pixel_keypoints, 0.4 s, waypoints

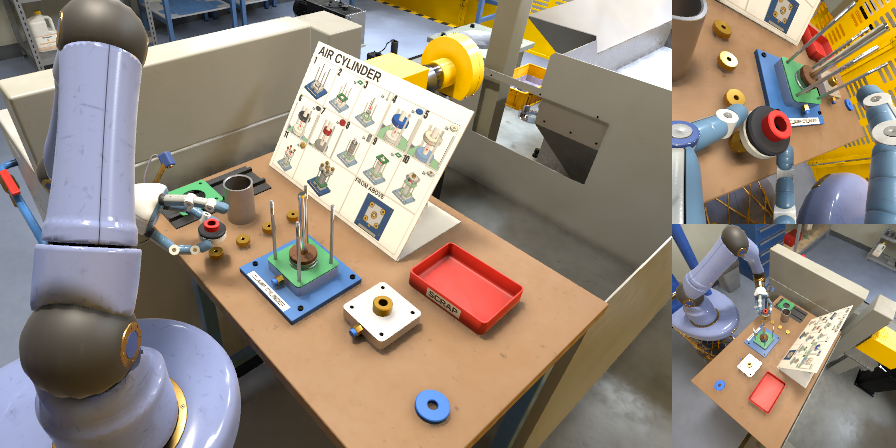R -224 15 871, 89 40 24, 7 40 -91, 83, tips 0 -47 147, 71 41 147, -17 11 147. Base. Camera 646, 3 -77 -64

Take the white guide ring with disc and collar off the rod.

R310486519379511510371543528t500504500i500500500m504496498
